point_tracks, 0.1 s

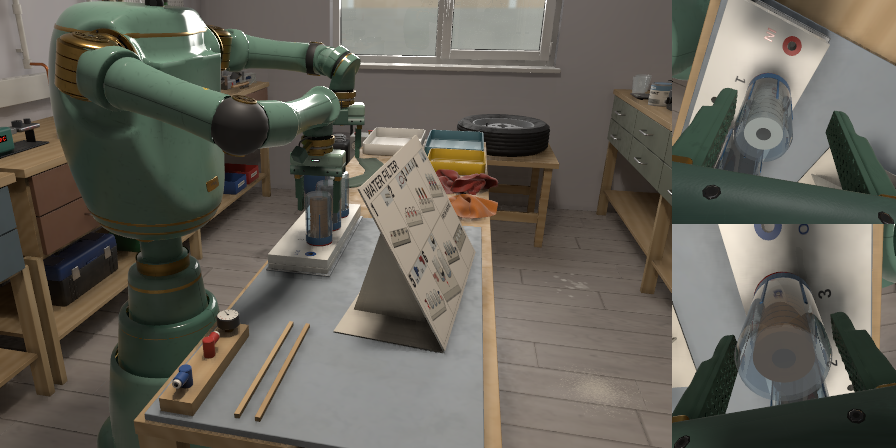R -38 -40 1226, 0 93 36, -98 -7 18, 67. L 14 -178 1408, 0 93 36, 100 0 -1, 67. Base. Camera 539, 0 -93 -36
0: (317.0, 150.3, 1.182)
1: (337.4, 205.8, 1.218)
2: (298.1, 203.2, 1.234)
10: (340.6, 103.0, 1.365)
11: (358.0, 151.7, 1.407)
12: (322.9, 151.6, 1.408)
base: (0.000, 0.000, 0.000)

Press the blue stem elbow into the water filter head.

0: (316.6, 144.1, 1.177)
1: (337.2, 199.9, 1.212)
2: (297.7, 197.4, 1.228)
10: (341.9, 98.1, 1.372)
11: (359.1, 146.6, 1.415)
12: (324.2, 146.6, 1.416)
